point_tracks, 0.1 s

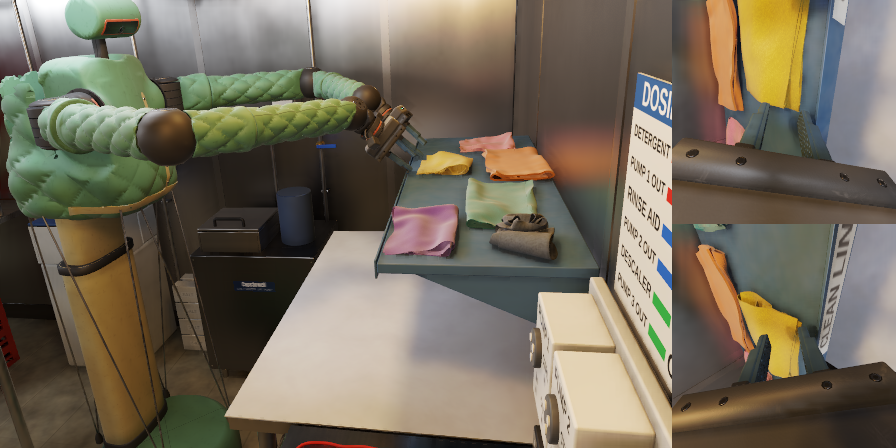R 206 -170 1458, 80 55 24, -59 77 25, 35. L 238 -224 1595, 71 69 -13, -52 64 56, 36. Base. Camera 1646, -8 -94 -34
0: (376.9, 132.6, 1.429)
1: (418.8, 150.7, 1.451)
2: (405.8, 167.2, 1.464)
10: (386.7, 118.9, 1.610)
11: (410.8, 153.1, 1.611)
12: (422.5, 139.2, 1.579)
base: (0.000, 0.000, 0.000)

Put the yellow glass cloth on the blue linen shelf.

0: (374.4, 131.0, 1.427)
1: (416.6, 148.9, 1.449)
2: (403.2, 165.9, 1.463)
10: (385.0, 117.2, 1.611)
11: (408.9, 151.7, 1.613)
12: (420.9, 137.3, 1.580)
